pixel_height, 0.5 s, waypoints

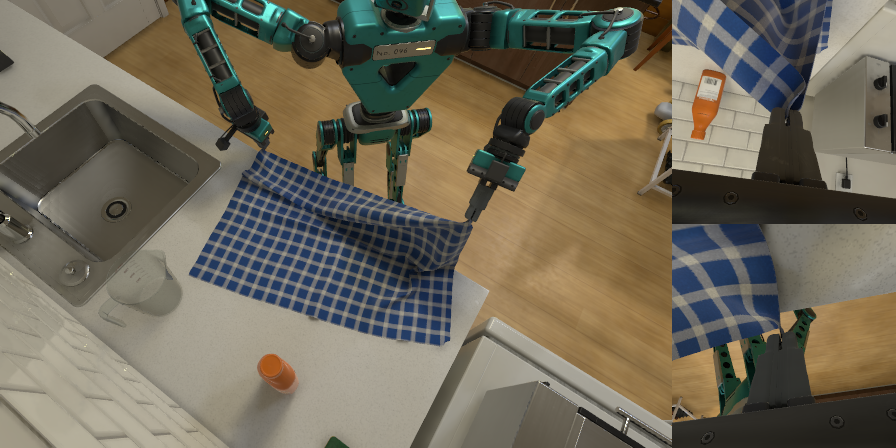R -168 882 696, 15 96 23, -83 0 56, 1. L 308 700 383, -33 67 -67, 90 0 -45, 2. Camera 933, 3 89 45, 100 -4 0

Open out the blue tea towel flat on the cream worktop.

R263150020504500497499 L472213233500500500502
